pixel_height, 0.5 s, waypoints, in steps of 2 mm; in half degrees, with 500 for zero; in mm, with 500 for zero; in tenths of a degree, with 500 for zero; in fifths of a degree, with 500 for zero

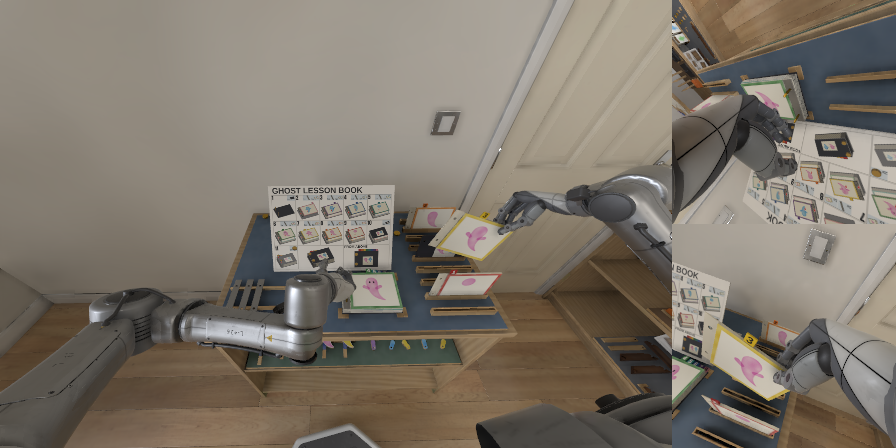R 437 402 438, -36 93 -1, -2 0 100, 0, tips 17 41 134, 25 57 136, 6 57 135, -11 55 131. L -13 510 385, -12 29 95, -69 -71 13, 36, tips 14 -24 134, 26 -76 135, 7 -77 136, -11 -43 71. Base. Head -12 41. Camera 1465, 0 66 75, 100 0 0

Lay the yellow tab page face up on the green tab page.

R504219544499500514500t500524490i497485494m499495497r500496498 L329265482527520523500t501500500r500500500 B500500500
